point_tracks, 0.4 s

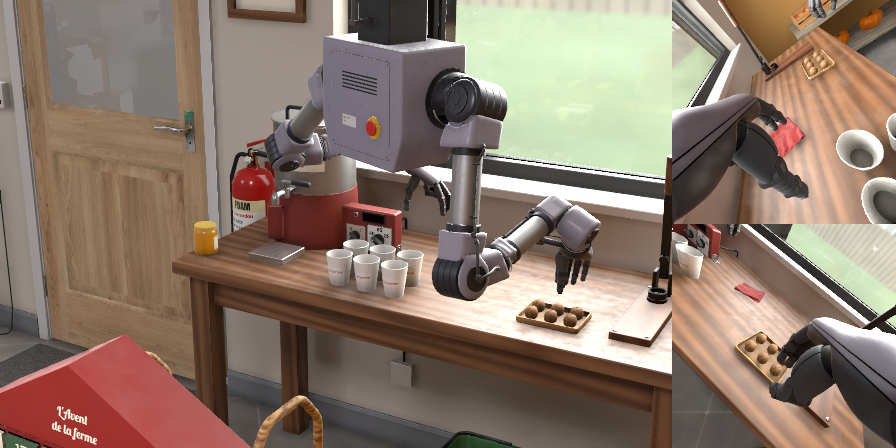R 526 139 2386, -7 90 43, 26 -41 88, 32, tips 15 23 124, 23 70 125, 5 70 125, -13 71 121, -33 71 109. L 247 -43 2811, 1 95 31, -94 -10 33, 90, tips 15 6 124, 25 -99 125, 5 -99 125, -11 -41 66, -27 -37 60. Base. Camera 1850, -1 -95 -32
0: (568.4, 236.6, 2.334)
1: (559.2, 287.5, 2.363)
2: (560.6, 277.4, 2.408)
3: (0.015, 0.023, 0.124)
4: (0.023, 0.070, 0.125)
5: (0.005, 0.070, 0.125)
6: (-0.013, 0.071, 0.121)
7: (-0.033, 0.071, 0.109)
10: (425.5, 165.2, 2.773)
11: (405.3, 205.4, 2.829)
12: (444.0, 209.3, 2.793)
13: (0.015, 0.006, 0.124)
14: (0.025, -0.099, 0.125)
15: (0.005, -0.099, 0.125)
16: (-0.011, -0.041, 0.066)
17: (-0.027, -0.037, 0.060)
base: (0.000, 0.000, 0.000)

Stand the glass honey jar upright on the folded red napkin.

0: (568.0, 236.8, 2.334)
1: (558.7, 287.7, 2.363)
2: (560.2, 277.6, 2.409)
3: (0.015, 0.024, 0.124)
4: (0.022, 0.070, 0.125)
6: (-0.012, 0.070, 0.121)
10: (425.1, 165.3, 2.773)
11: (404.9, 205.5, 2.829)
12: (443.7, 209.4, 2.793)
14: (0.025, -0.098, 0.125)
15: (0.005, -0.100, 0.125)
16: (-0.012, -0.040, 0.065)
base: (-0.028, 0.017, 0.112)
